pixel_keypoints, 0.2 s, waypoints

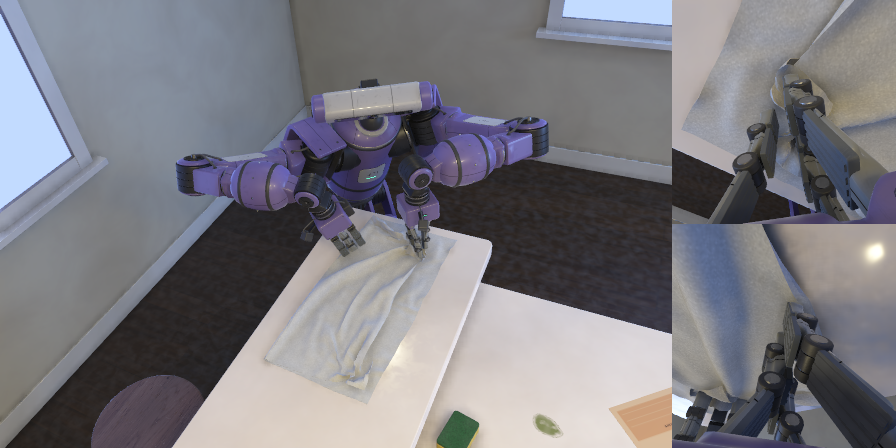R 45 62 1557, 44 59 68, -32 -60 73, 0. L 232 53 1543, 15 73 67, -95 29 -11, 13. Camera 1111, -10 -74 -66

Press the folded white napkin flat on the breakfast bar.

R496496501516536501514529501 L580479500577530500588525500
